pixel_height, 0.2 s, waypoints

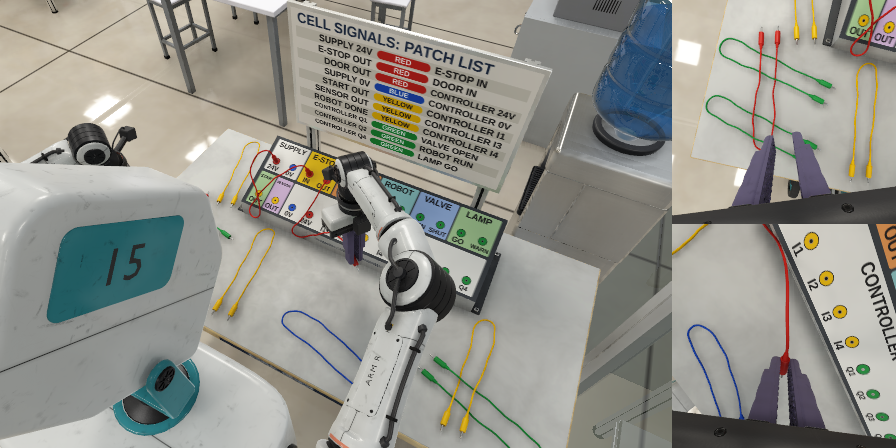R 45 850 577, 3 100 -8, 89 1 46, 11. L -424 802 654, 8 98 16, 99 -6 -11, 23. Base. Camera 981, 0 79 62, 100 0 0

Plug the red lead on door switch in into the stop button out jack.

R343225167548492520489 L151215179502500500500 B500500500
